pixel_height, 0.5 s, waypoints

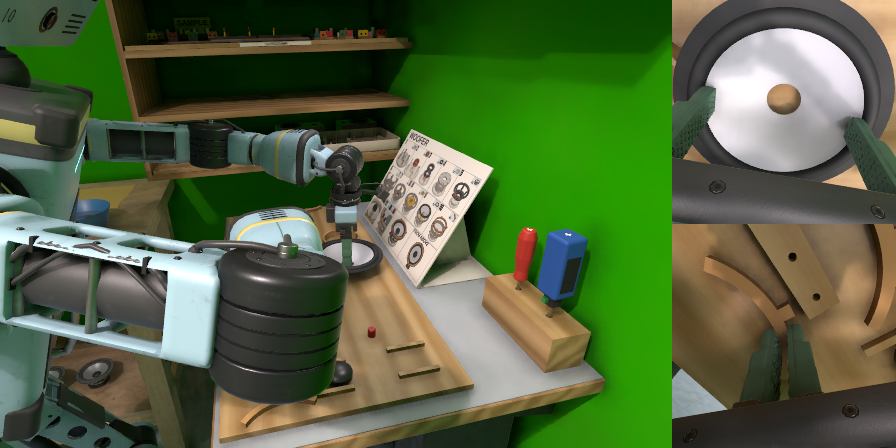R -114 475 536, 0 100 1, 99 1 -13, 8. L 14 446 825, 1 100 0, -3 0 -100, 105. Base. Camera 505, -1 42 91, 100 3 0

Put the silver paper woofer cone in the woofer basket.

R277345030500500500492 L337212155501501500503
